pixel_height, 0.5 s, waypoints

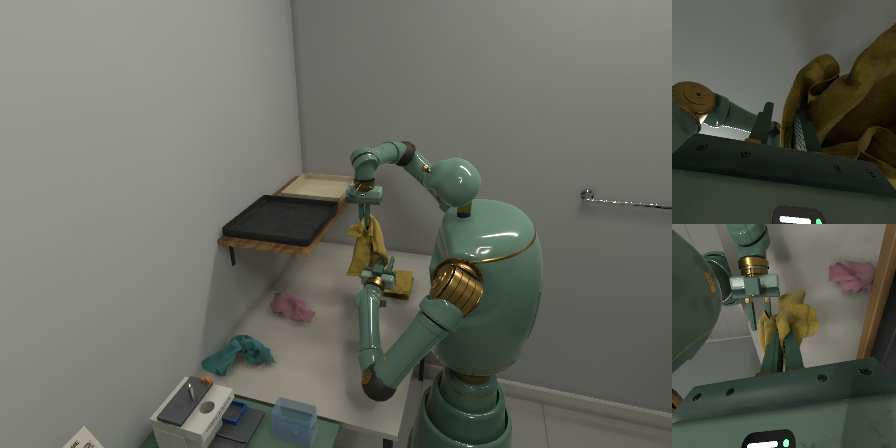R 75 598 1257, 0 100 0, -97 0 23, 5. L 154 758 1276, 38 -21 90, -92 0 39, 30. Base. Camera 1010, -1 43 90, 100 3 0

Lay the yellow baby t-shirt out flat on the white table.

R363221412500500500495 L385258253 B500500500
